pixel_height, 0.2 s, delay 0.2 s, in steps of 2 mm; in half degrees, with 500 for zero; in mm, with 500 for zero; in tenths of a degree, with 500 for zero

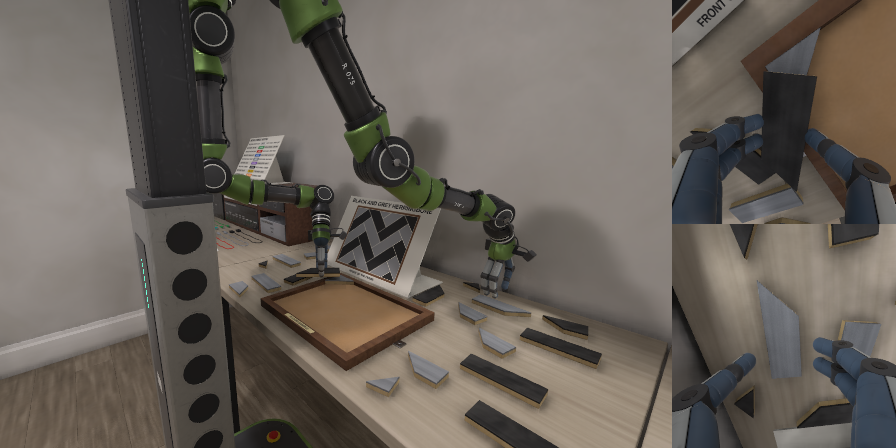R 452 370 831, -1 100 0, -80 -1 -60, 60, tips 0 -39 145, 12 39 146, -12 39 146. L -52 372 1003, -1 100 4, 3 4 -100, 43, tips 0 31 145, 12 -29 147, -12 -29 147. Base. Camera 1235, 0 21 98, 100 1 0

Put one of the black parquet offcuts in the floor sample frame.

R497287432500500500499t500500500i500500500m500500500 L333273429499514499485t500491498i500507499m500507498 B500500500
